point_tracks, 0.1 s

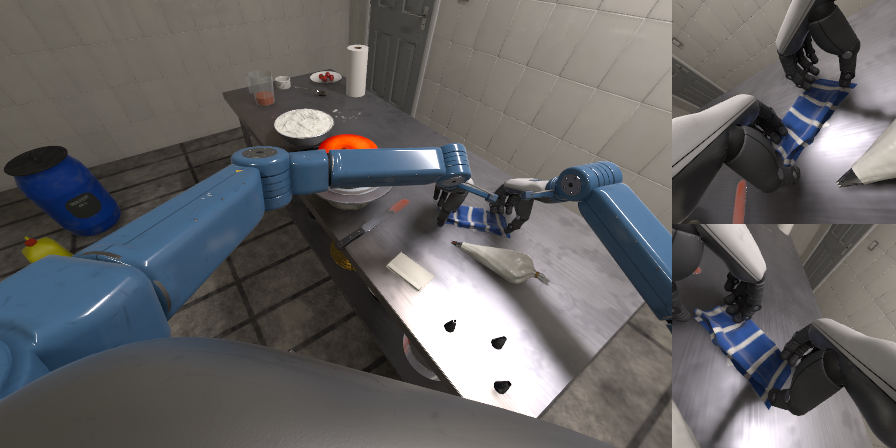R 538 -14 853, 1 69 72, -3 -72 69, 63, tips 21 28 177, 30 113 177, 5 112 177, -18 105 173, -40 108 155. L 363 -30 869, -2 69 73, -63 56 -54, 63, tips 21 -26 176, 29 -113 177, 6 -107 177, -18 -106 173, -39 -108 155. Camera 652, 0 -67 -75
0: (520.9, 189.3, 0.767)
1: (508.5, 228.0, 0.825)
2: (496.5, 209.7, 0.882)
3: (0.021, 0.028, 0.177)
4: (0.030, 0.113, 0.177)
5: (0.005, 0.112, 0.177)
6: (-0.018, 0.105, 0.173)
7: (-0.040, 0.108, 0.155)
10: (458.9, 184.7, 0.781)
11: (440.6, 220.8, 0.846)
12: (450.8, 207.0, 0.891)
13: (0.021, -0.026, 0.176)
14: (0.029, -0.113, 0.177)
15: (0.006, -0.107, 0.177)
16: (-0.018, -0.106, 0.173)
17: (-0.039, -0.108, 0.155)

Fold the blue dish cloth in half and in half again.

0: (521.1, 190.4, 0.766)
1: (510.9, 232.3, 0.814)
2: (494.8, 208.0, 0.891)
3: (0.021, 0.014, 0.176)
4: (0.030, 0.127, 0.176)
5: (0.005, 0.127, 0.176)
6: (-0.018, 0.116, 0.173)
7: (-0.040, 0.118, 0.155)
10: (458.0, 185.5, 0.781)
11: (438.3, 223.6, 0.839)
12: (451.3, 206.0, 0.897)
13: (0.021, -0.017, 0.176)
14: (0.029, -0.127, 0.176)
15: (0.006, -0.125, 0.176)
16: (-0.018, -0.116, 0.173)
17: (-0.038, -0.118, 0.155)
